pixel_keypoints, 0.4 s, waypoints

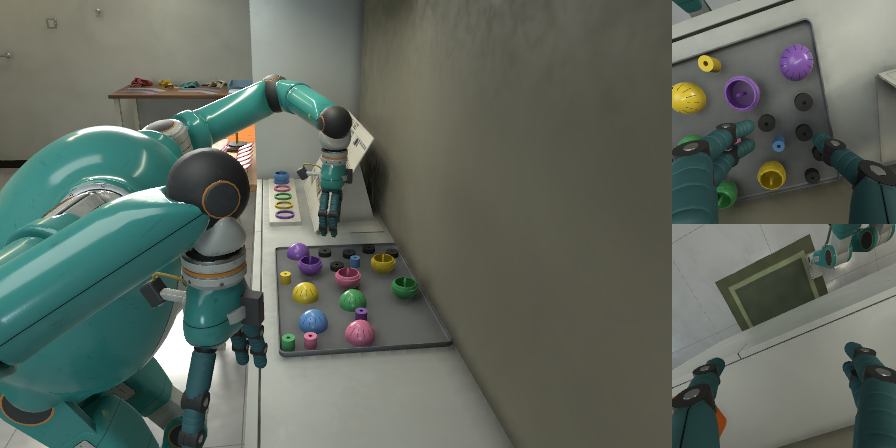R -119 185 528, -2 92 38, 23 -37 90, 126, tips 0 -75 146, 12 74 147, -12 74 147. L -8 -2 1148, -2 92 38, 20 -37 91, 63, tips 0 41 145, 12 -40 147, -12 -40 147. Base. Camera 543, 2 -92 -38

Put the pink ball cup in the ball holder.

R381611500356835500415694500i500500500m500500500 L510448422516516429501539422t500500500i500500500 B500500500
